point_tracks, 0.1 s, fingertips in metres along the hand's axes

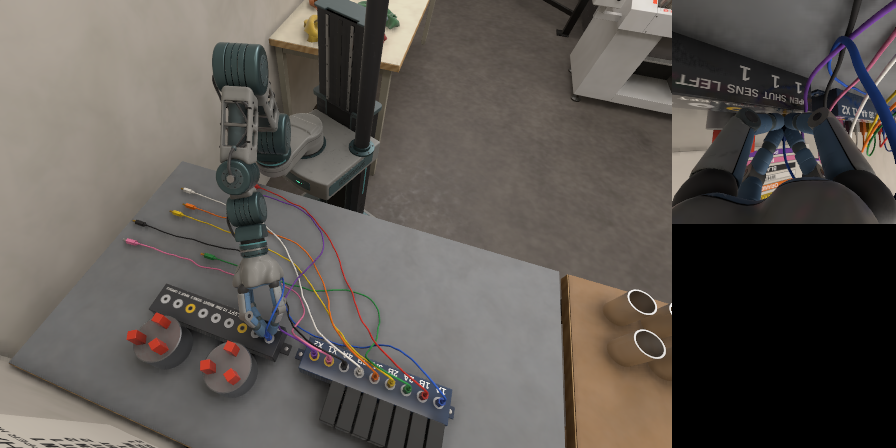R -153 226 727, 16 99 4, 80 -10 -60, 8, tips 0 -12 158, 13 0 158, 0 14 158, -14 0 158. Base. Camera 806, 2 -56 -83
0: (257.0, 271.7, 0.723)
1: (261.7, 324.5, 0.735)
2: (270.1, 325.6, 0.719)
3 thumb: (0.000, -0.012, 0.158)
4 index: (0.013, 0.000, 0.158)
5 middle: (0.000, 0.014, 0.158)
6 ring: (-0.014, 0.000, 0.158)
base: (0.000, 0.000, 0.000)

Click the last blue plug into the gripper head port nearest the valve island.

0: (257.8, 273.8, 0.731)
1: (263.7, 325.8, 0.743)
2: (269.7, 326.7, 0.731)
3 thumb: (0.000, -0.012, 0.157)
4 index: (0.013, 0.000, 0.157)
5 middle: (0.000, -0.017, 0.137)
6 ring: (0.016, 0.000, 0.138)
